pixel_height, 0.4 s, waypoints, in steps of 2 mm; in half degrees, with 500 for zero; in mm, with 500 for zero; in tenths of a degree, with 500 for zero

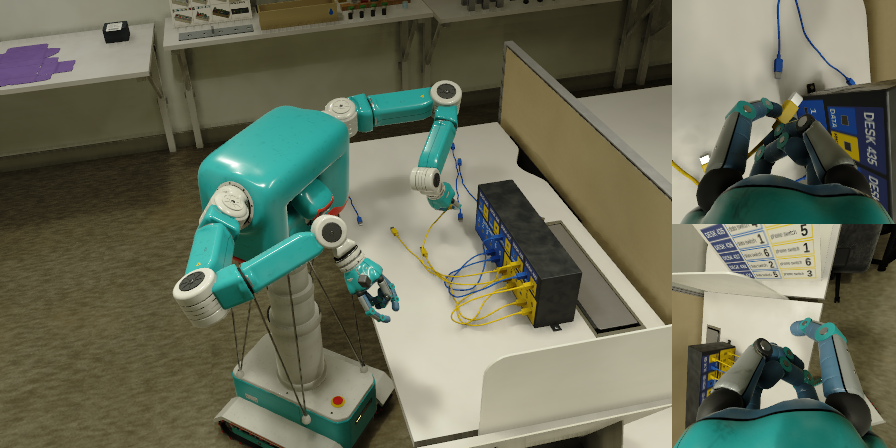R 48 991 1068, 55 77 -34, -66 64 39, 0, tips 0 18 96, 19 0 123, 0 -16 68, -18 0 123. L 272 1190 1741, 42 77 49, 50 -64 58, 0, tips 0 -18 96, 12 0 120, 0 16 67, -12 0 120. Base. Camera 2014, -4 58 81, 100 7 0

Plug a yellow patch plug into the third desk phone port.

R389311512t500506490i500500500m500500508r500500500 L451217428500533500500t500495490i488500493m500500508r512500493
